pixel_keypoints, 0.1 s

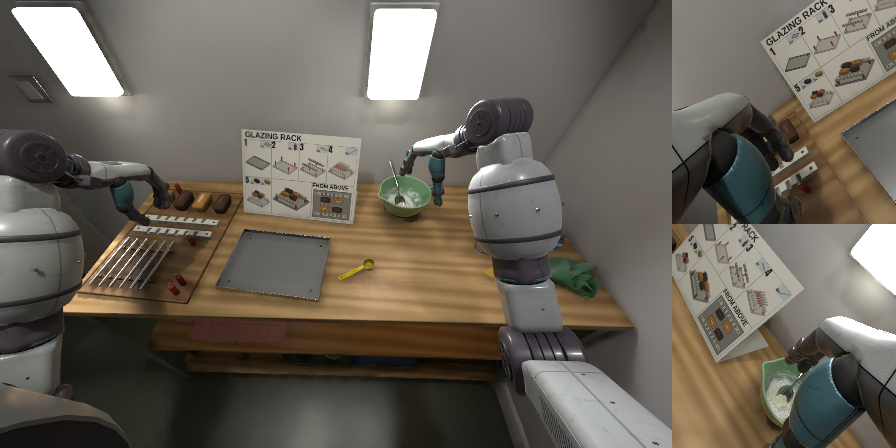R 233 -110 709, 0 68 73, -43 -66 62, 119, tips 21 -14 152, 30 130 154, 6 130 155. L -455 -34 638, 0 68 73, -17 72 -67, 42, tips 21 -27 153, 34 -89 154, 9 -89 154. Base. Camera 697, 0 -68 -73

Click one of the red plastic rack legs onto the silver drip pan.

R595380499t500500500i500500500m500500500 L288418499308493495326465503t500500500i500500500m500500500 B508526488
